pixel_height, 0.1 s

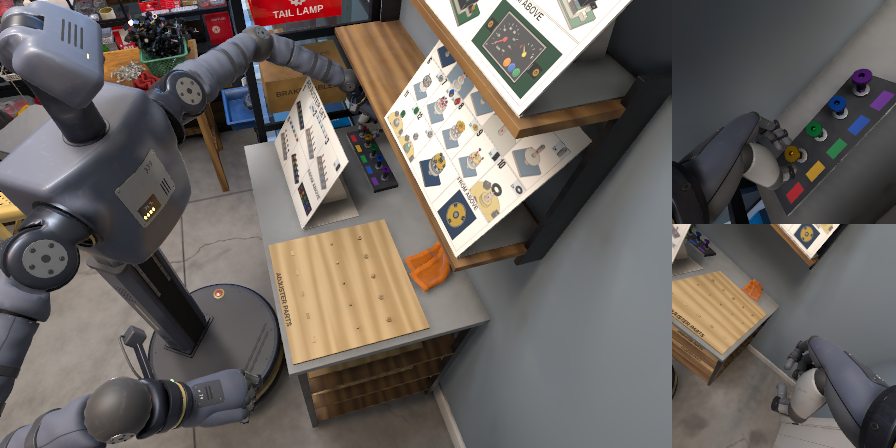R -177 730 164, 0 100 1, 93 0 38, 11, tips 17 28 107, 17 66 108, 6 43 74, -10 40 66, -21 39 60. L 110 1004 1122, -14 99 0, -99 -14 -5, 28, tips 15 -25 124, 24 -69 125, 6 -68 125, -10 -41 59, -22 -41 52. Base. Camera 1082, -1 81 58, 100 1 0

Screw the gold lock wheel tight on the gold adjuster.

R233399352500500500501t500500500i500500500m500500499r500500500l500500499 L368132079499469500501t500500500i500500500m500500500r500501506l501502506 B500500500
